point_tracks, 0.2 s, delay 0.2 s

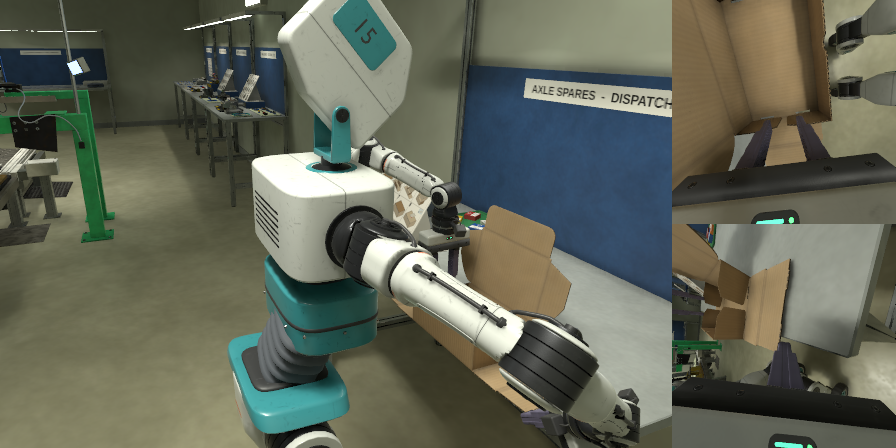R 388 388 998, -15 34 93, 26 92 -30, 0. L 287 170 1347, 3 94 35, -93 16 -34, 46. Base. Camera 700, 0 -94 -34
0: (563.2, 417.9, 0.886)
1: (527.0, 411.5, 1.001)
2: (530.7, 421.8, 0.995)
10: (442.8, 245.0, 1.305)
11: (430.4, 288.4, 1.336)
12: (451.3, 283.3, 1.358)
base: (0.000, 0.000, 0.000)

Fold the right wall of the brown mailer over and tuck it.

0: (558.2, 374.4, 0.891)
1: (522.5, 372.8, 1.005)
2: (526.2, 382.9, 0.999)
10: (441.8, 248.7, 1.309)
11: (428.7, 291.8, 1.339)
12: (450.0, 287.0, 1.363)
